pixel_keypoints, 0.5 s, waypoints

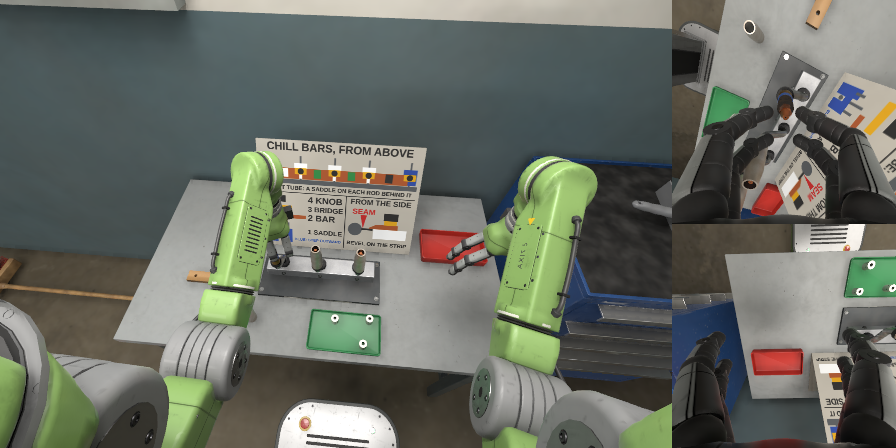R 326 89 664, 0 57 82, -100 -7 5, 126, tips 18 -74 147, 18 74 147, -18 74 147, -18 -74 147. L -141 54 762, 1 57 82, -33 -77 54, 24, tips 19 20 146, 18 -20 147, -18 -20 146, -18 19 146. Base. Head 5 55. Camera 1638, 0 -57 -82

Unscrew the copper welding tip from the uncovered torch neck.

R675515500 L434493490446524494438550487t500500500i500500500m500500500r500500500 B500500500 E501500
